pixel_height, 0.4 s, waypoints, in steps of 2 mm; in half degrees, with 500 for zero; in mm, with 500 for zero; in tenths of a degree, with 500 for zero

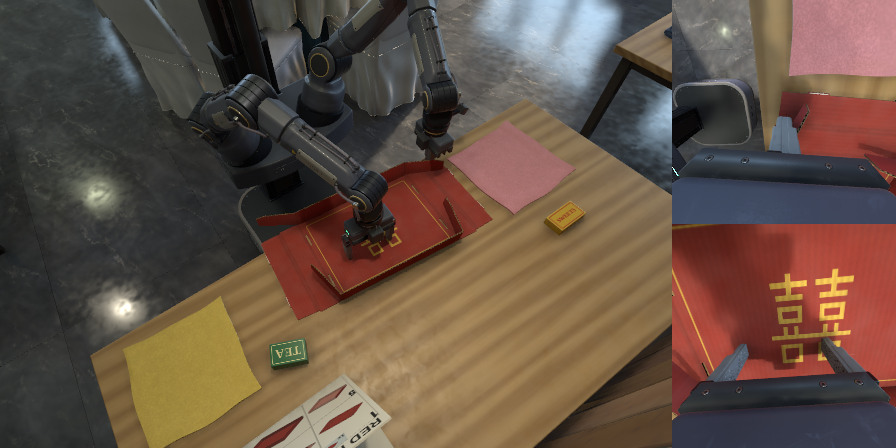R 12 912 532, 0 100 0, 89 0 46, 106. L 195 894 792, -1 100 0, 46 0 -89, 0. Base. Camera 1706, -7 83 55, 100 8 0

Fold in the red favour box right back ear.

R368246391501499500501 L428175406500500499501 B500500500
